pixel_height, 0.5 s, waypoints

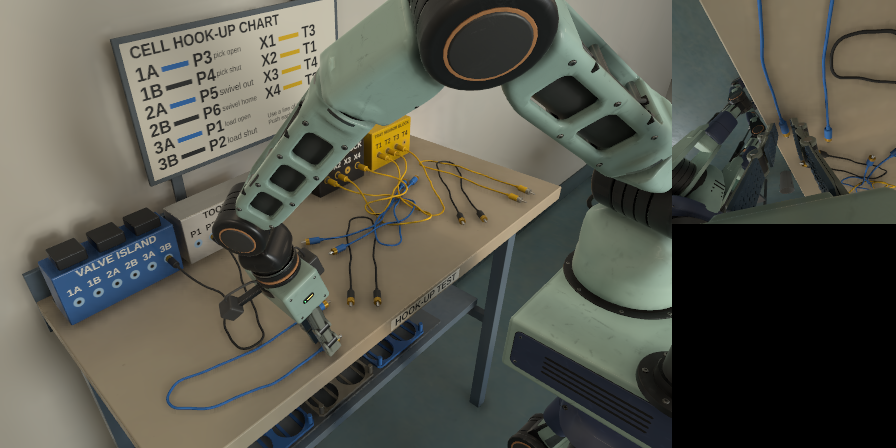R -44 589 571, 26 94 22, -66 1 75, 25. Base. Camera 620, -2 55 83, 100 4 0

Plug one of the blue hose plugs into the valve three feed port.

R321339023500500500490 B500500500
